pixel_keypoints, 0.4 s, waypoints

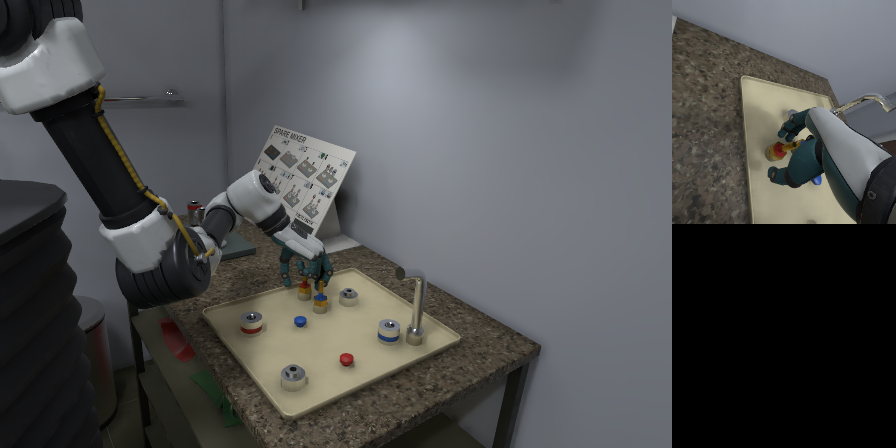R -67 122 992, -5 93 36, 100 5 2, 48, tips 15 12 125, 24 75 126, 6 76 125, -10 40 66, -21 39 59. Base. Camera 512, 5 -93 -36

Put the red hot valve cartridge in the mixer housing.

R469510502454587503481589502t500507500i500496500m500496500r500500501l500500501 B500500500
